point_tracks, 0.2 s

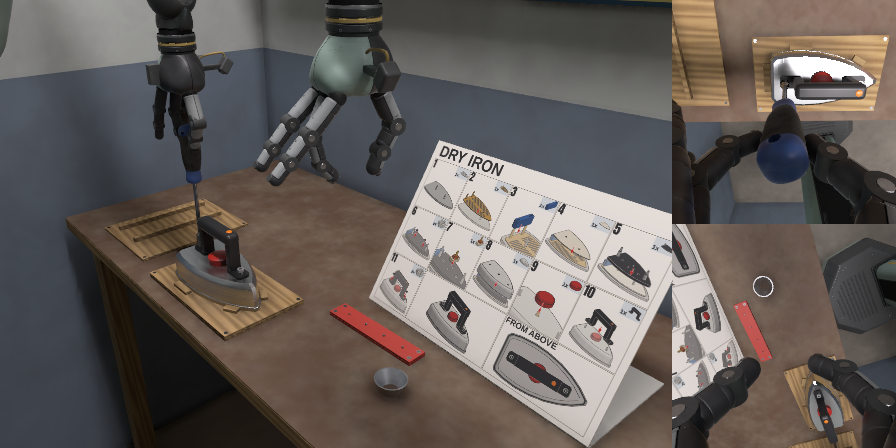R 20 -68 652, 1 90 43, -91 19 -38, 36, tips 0 -28 145, 23 102 130, 0 26 146, -23 102 129. L -253 -144 967, 0 90 43, 59 35 -73, 27, tips 0 22 144, 23 -84 143, 0 -22 146, -23 -79 145. Base. Camera 550, -1 -90 -43
0: (352.6, 57.6, 0.600)
1: (373.2, 160.7, 0.663)
2: (330.0, 168.0, 0.641)
3: (0.000, -0.028, 0.145)
4: (0.023, 0.102, 0.130)
5: (0.000, 0.026, 0.146)
6: (-0.023, 0.102, 0.129)
10: (179.0, 67.5, 0.915)
11: (193.0, 142.2, 0.950)
12: (182.1, 135.7, 0.984)
13: (0.000, 0.022, 0.144)
14: (0.023, -0.084, 0.143)
15: (0.000, -0.022, 0.146)
16: (-0.023, -0.079, 0.145)
base: (0.000, 0.000, 0.000)

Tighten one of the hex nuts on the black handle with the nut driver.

0: (352.5, 57.5, 0.600)
1: (373.4, 160.6, 0.663)
2: (329.8, 167.9, 0.641)
4: (0.023, 0.102, 0.129)
6: (-0.023, 0.103, 0.129)
10: (178.7, 67.2, 0.915)
11: (186.4, 141.4, 0.952)
12: (188.1, 136.0, 0.981)
13: (0.000, -0.006, 0.131)
14: (0.023, -0.089, 0.139)
15: (0.000, 0.020, 0.122)
